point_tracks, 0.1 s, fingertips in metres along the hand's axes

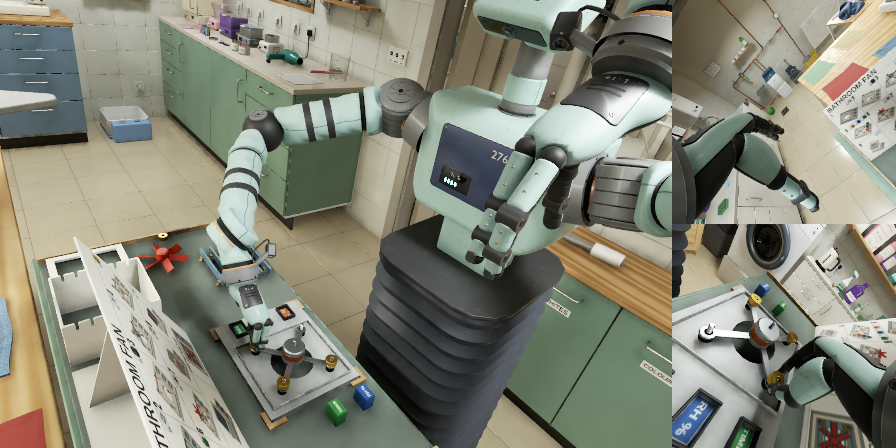R -148 214 803, -14 85 51, 50 51 -70, 5, tips 14 27 104, 14 54 105, 5 37 55. L 131 7 309, -14 85 50, 75 -24 62, 81, tips 13 10 103, 18 -89 104, 3 -90 105. Base. Camera 1512, 14 -85 -51
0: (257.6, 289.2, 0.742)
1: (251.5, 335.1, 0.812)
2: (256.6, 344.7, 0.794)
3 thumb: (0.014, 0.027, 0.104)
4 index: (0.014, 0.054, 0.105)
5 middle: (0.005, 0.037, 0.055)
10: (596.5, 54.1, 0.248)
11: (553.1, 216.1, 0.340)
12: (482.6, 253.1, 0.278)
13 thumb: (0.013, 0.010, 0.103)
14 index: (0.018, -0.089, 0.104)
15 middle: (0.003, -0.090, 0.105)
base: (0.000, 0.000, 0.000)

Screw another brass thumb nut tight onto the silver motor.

0: (256.6, 288.4, 0.743)
1: (252.7, 335.1, 0.812)
2: (254.0, 343.2, 0.796)
3 thumb: (0.016, 0.048, 0.095)
4 index: (0.017, 0.031, 0.095)
5 middle: (0.005, 0.037, 0.053)
10: (595.4, 53.8, 0.248)
11: (552.4, 215.9, 0.340)
12: (481.9, 252.8, 0.278)
